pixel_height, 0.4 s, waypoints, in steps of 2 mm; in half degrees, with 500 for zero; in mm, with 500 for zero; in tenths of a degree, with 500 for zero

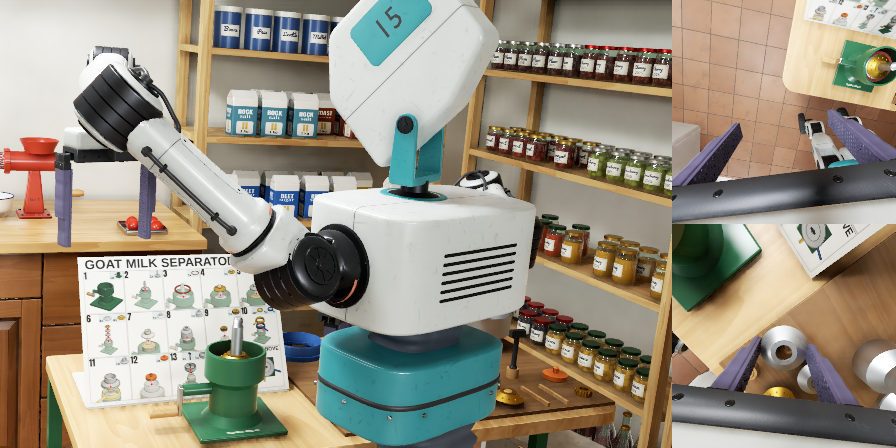R 50 650 1726, -1 100 0, 35 0 94, 67. L -335 322 1371, 0 100 0, 73 0 69, 128. Base. Camera 1530, 2 20 98, 100 -8 0

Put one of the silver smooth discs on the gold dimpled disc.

R285325493500500500494 L105234604 B500500500
